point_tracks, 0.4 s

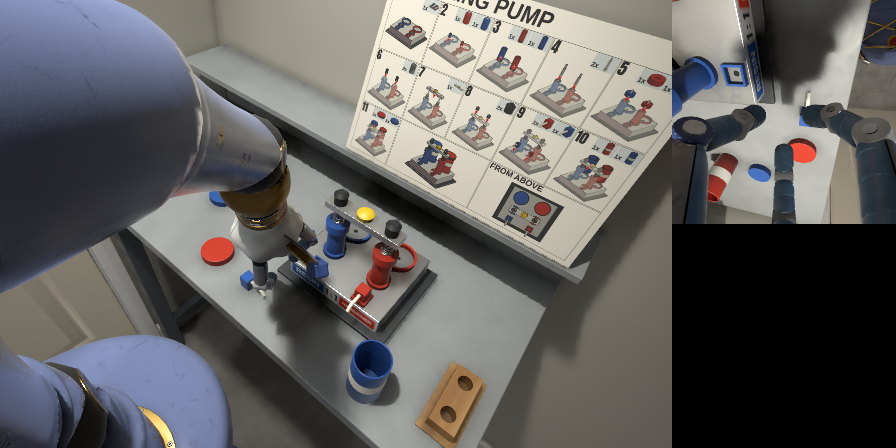R -90 54 585, -3 47 88, -95 25 -16, 36, tips 0 -26 147, 23 13 147, -22 13 147. Base. Camera 589, 8 -68 -73
0: (264.5, 220.6, 0.479)
1: (293.3, 253.9, 0.589)
2: (256.7, 263.9, 0.580)
3: (0.000, -0.026, 0.147)
4: (0.023, 0.013, 0.147)
5: (-0.022, 0.013, 0.147)
base: (0.000, 0.000, 0.000)

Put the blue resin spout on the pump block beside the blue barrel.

0: (252.2, 218.8, 0.495)
1: (275.8, 247.2, 0.610)
2: (242.8, 263.8, 0.592)
4: (0.022, 0.013, 0.147)
5: (-0.022, 0.013, 0.146)
